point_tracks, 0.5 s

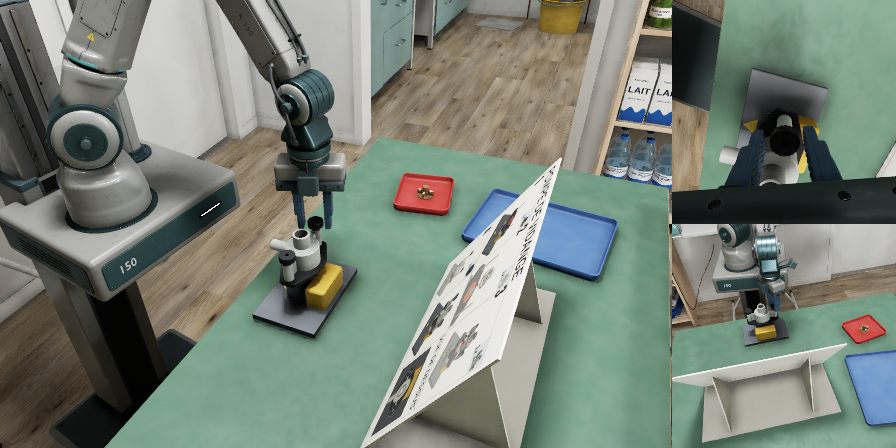R -37 -6 933, 5 81 58, 99 2 -10, 35. Camera 674, -4 -81 -59
0: (308.8, 158.1, 0.863)
1: (298.0, 219.1, 0.936)
2: (329.8, 219.6, 0.930)

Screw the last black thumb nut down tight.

0: (309.4, 158.2, 0.862)
1: (305.0, 227.6, 0.914)
2: (323.4, 211.4, 0.951)
